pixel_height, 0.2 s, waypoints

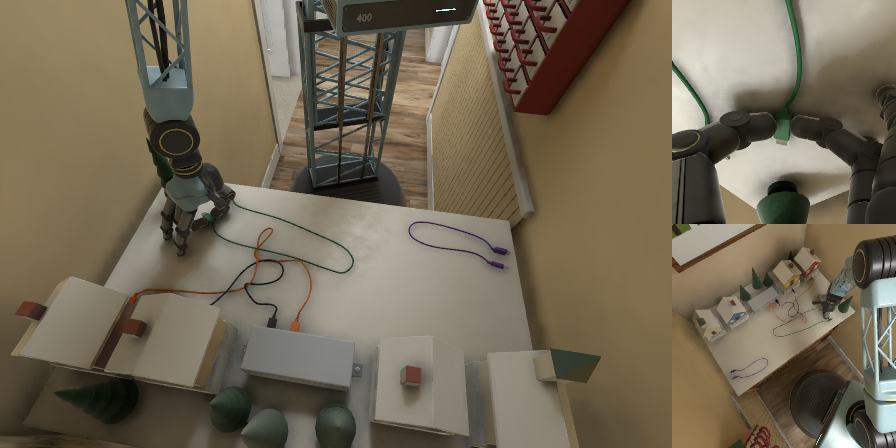R -303 665 440, -5 100 -5, -69 -7 -72, 12, tips 0 -19 158, 30 99 174, 0 16 160, -30 98 175. Base. Camera 676, 2 84 54, 100 -2 0

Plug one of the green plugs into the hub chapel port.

R209219010500500500503t500499500i500501500m500502500r500501500 B500500500
